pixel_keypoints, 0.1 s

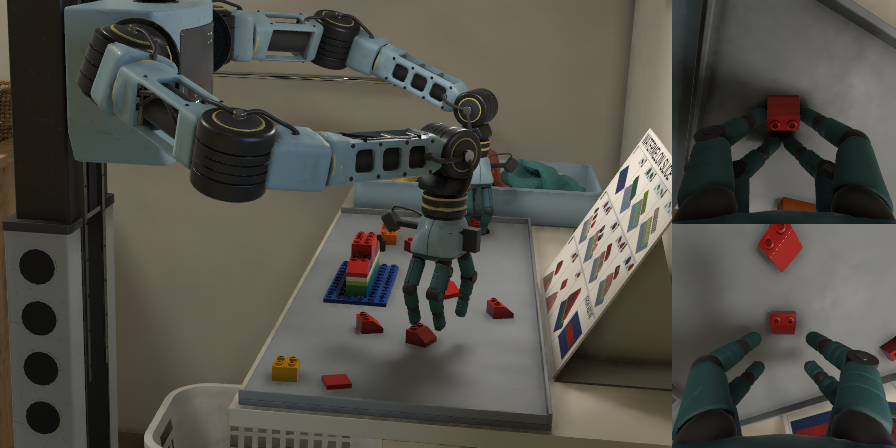R 138 117 1514, -3 97 26, 54 -20 82, 45, tips 19 -31 131, 19 31 131, -19 31 131, -19 -31 131. L 247 1 2095, -3 97 26, 27 26 -93, 32, tips 19 23 131, 19 -25 131, -19 -12 132, -19 7 131. Base. Camera 559, 3 -97 -26

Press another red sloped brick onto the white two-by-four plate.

R605500500588638499613618501t500500500i500500500m500500500r500500500 L634403500636503498625491501t500501501i500500500m500505500r500497500 B500500500
